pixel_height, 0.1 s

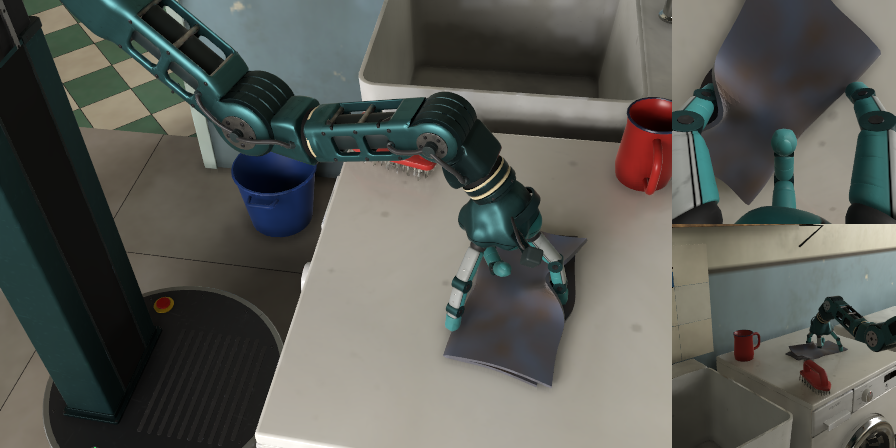R 152 793 672, 0 99 -13, -96 4 27, 109, tips 0 -82 152, 73 42 152, 19 -11 99. Camera 807, -5 70 71, 100 7 0

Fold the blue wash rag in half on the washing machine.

R481285014502493500499t500502500i499499500m500500500
